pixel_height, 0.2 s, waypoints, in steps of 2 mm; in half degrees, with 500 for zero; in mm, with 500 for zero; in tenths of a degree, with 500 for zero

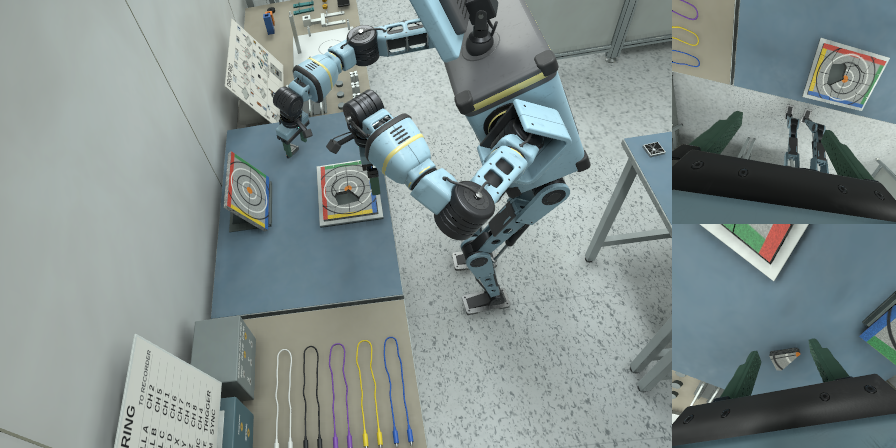R -322 1231 1229, -10 99 8, -61 0 -79, 68. L -55 986 863, 1 100 0, -7 0 100, 110. Base. Camera 2158, -12 80 58, 99 15 0

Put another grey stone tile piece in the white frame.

R289142461501489501500 L372171586 B500500500
